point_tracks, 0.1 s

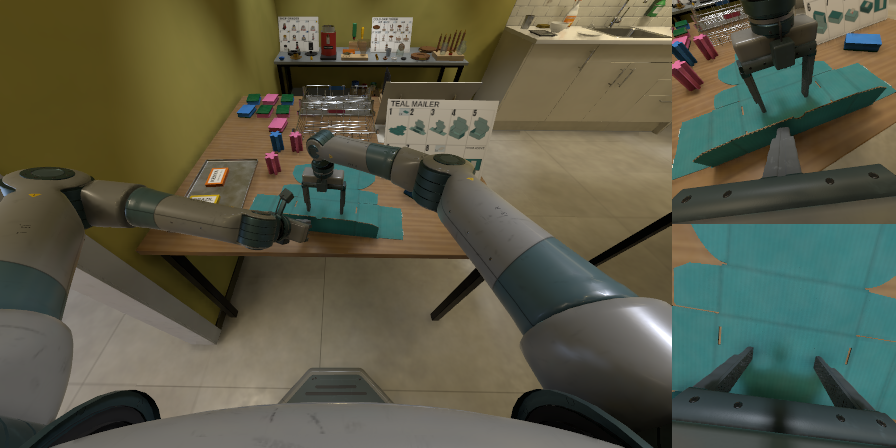R -40 -57 833, 0 64 77, 99 10 -8, 112. L -96 -1 723, 27 -5 96, 92 29 -24, 0. Base. Head 0 50. Camera 1398, 0 -64 -77
0: (322.9, 182.7, 0.740)
1: (306.8, 206.2, 0.838)
2: (341.8, 209.4, 0.827)
10: (287.7, 224.9, 0.608)
11: (308.0, 223.6, 0.721)
12: (302.5, 221.7, 0.725)
base: (0.000, 0.000, 0.000)
head: (-0.001, 0.873)

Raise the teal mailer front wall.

0: (323.3, 184.6, 0.746)
1: (307.3, 207.9, 0.843)
2: (342.1, 211.1, 0.833)
10: (290.1, 219.0, 0.627)
11: (309.5, 218.6, 0.740)
12: (304.1, 216.8, 0.745)
